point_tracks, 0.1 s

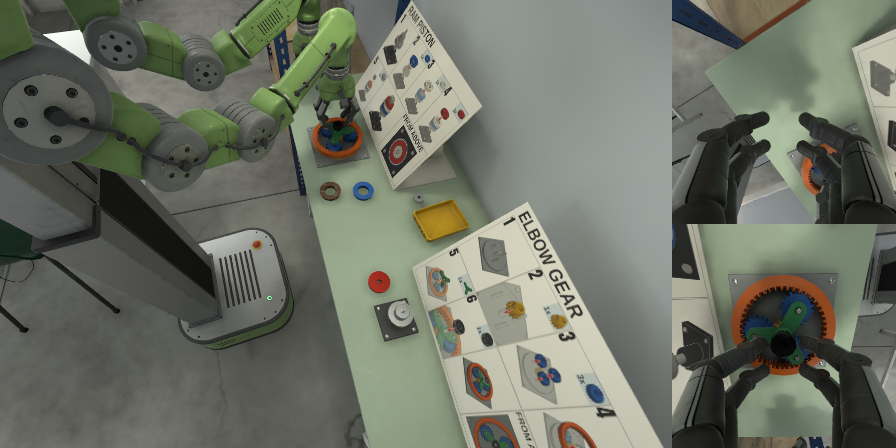R 0 -298 895, -1 47 88, -97 22 -13, 35, tips 19 -26 146, 18 26 147, -18 25 146, -18 -25 147. L -71 -434 945, -1 47 88, 96 25 -12, 32, tips 18 24 147, 18 -24 147, -18 -24 147, -18 23 147. Base. Camera 727, 1 -47 -88
0: (335.4, 82.5, 0.789)
1: (344.4, 117.1, 0.899)
2: (325.7, 120.7, 0.892)
3: (0.019, -0.026, 0.146)
4: (0.018, 0.026, 0.147)
5: (-0.018, 0.025, 0.146)
6: (-0.018, -0.025, 0.147)
10: (308.9, 40.1, 0.839)
11: (319.7, 81.0, 0.941)
12: (303.4, 77.8, 0.948)
13: (0.018, 0.024, 0.147)
14: (0.018, -0.024, 0.147)
15: (-0.018, -0.024, 0.147)
16: (-0.018, 0.023, 0.147)
base: (0.000, 0.000, 0.000)

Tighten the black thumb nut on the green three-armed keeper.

0: (332.3, 83.6, 0.787)
1: (339.4, 115.2, 0.902)
2: (325.2, 124.9, 0.884)
3: (0.018, -0.026, 0.146)
10: (309.0, 40.2, 0.839)
11: (319.8, 81.0, 0.941)
12: (303.4, 77.7, 0.948)
15: (-0.018, -0.023, 0.147)
